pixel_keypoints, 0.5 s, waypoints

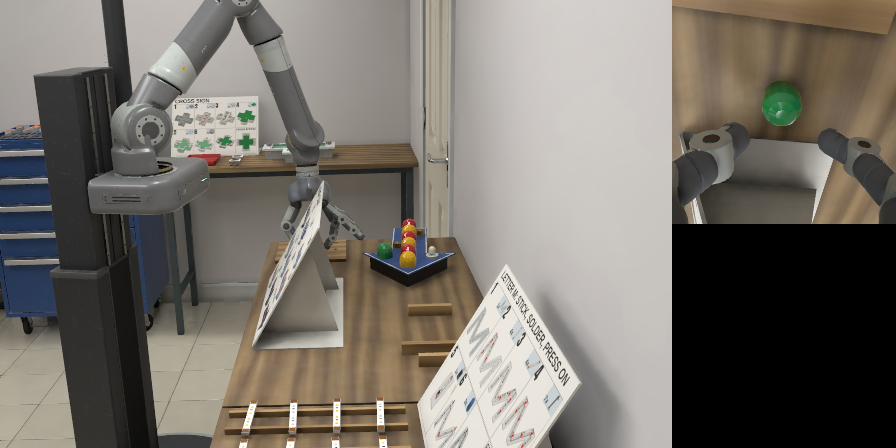R -61 48 2054, 7 98 16, 100 -8 4, 53, tips 0 -39 176, 30 124 157, 0 37 178, -30 125 157. Base. Camera 700, -3 -96 -28

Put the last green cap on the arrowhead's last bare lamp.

R474490508462557507492554508t500499500i500501500m500501500r500500500 B500500500
